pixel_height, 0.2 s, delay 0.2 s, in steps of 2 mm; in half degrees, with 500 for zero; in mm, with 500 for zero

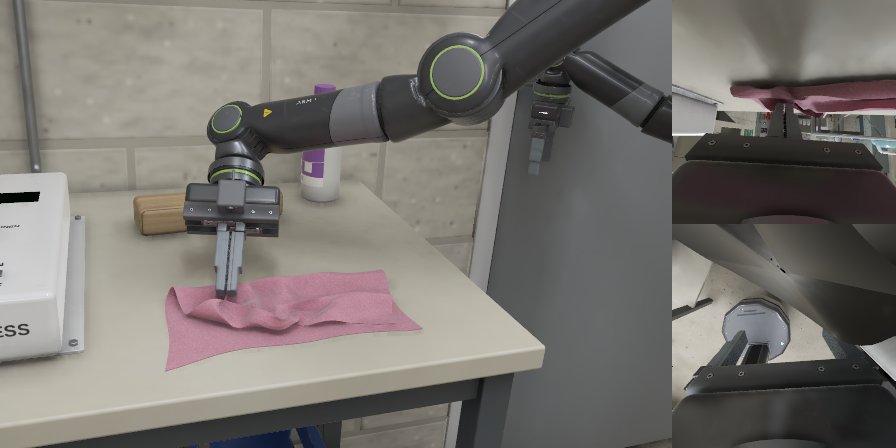R 418 352 1282, 0 100 0, 45 0 90, 110. L -104 356 699, 3 64 -76, 100 0 4, 2. Camera 1207, 2 37 93, 100 -6 0

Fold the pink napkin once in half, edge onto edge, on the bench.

R539161427500500500500 L226279429500500500499
